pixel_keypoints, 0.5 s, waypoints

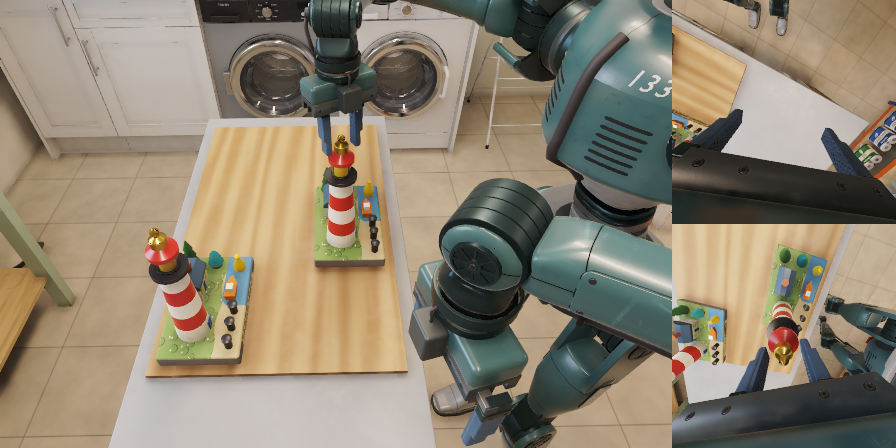R 9 -138 788, 5 74 68, 88 -35 32, 44. L 112 152 471, 1 69 72, 27 69 -67, 110. Base. Camera 1595, -1 -69 -72

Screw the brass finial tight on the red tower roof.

R504280492489386499519368502 L632622500639818500584643500 B500500500
